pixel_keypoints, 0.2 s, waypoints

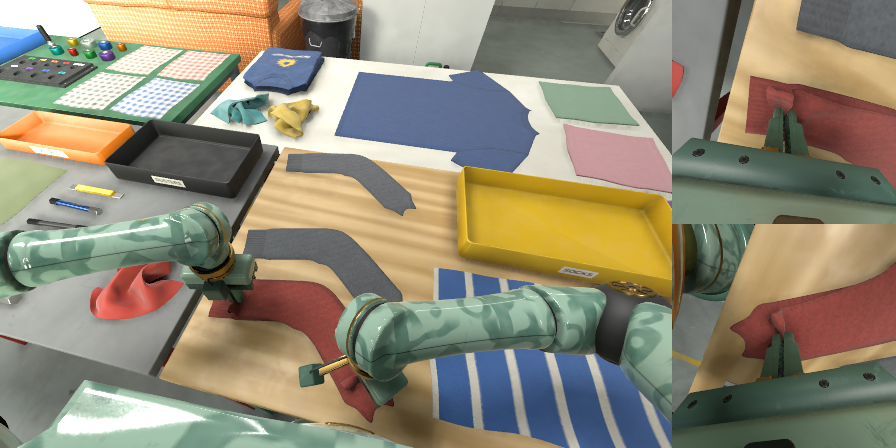R 46 251 487, 0 61 79, -54 -67 51, 3. L -199 142 573, 0 62 79, 100 1 0, 5. Base. Head 10 52. Camera 1405, 0 -62 -79

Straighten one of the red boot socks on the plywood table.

R535694502534736493521706508 L379560503407606503390606503 B499500500
